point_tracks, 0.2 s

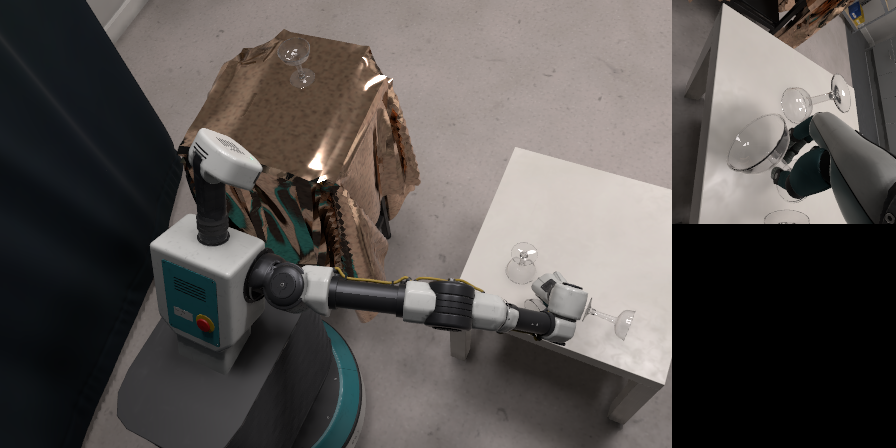R 552 203 1655, 48 46 75, -42 -63 66, 10, tips 15 33 124, 23 57 126, 6 59 125, -10 40 63, -21 40 57. Camera 2112, -16 -48 -86
0: (540.3, 284.3, 1.565)
1: (555.3, 306.9, 1.645)
2: (547.9, 298.7, 1.664)
3: (0.015, 0.033, 0.124)
4: (0.023, 0.057, 0.126)
5: (0.006, 0.059, 0.125)
6: (-0.010, 0.040, 0.063)
7: (-0.021, 0.040, 0.057)

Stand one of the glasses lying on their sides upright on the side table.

0: (543.9, 278.7, 1.533)
1: (555.6, 300.1, 1.620)
2: (550.4, 294.4, 1.632)
3: (0.017, 0.050, 0.118)
4: (0.022, 0.048, 0.123)
5: (0.006, 0.051, 0.121)
6: (-0.010, 0.040, 0.060)
7: (-0.021, 0.040, 0.055)
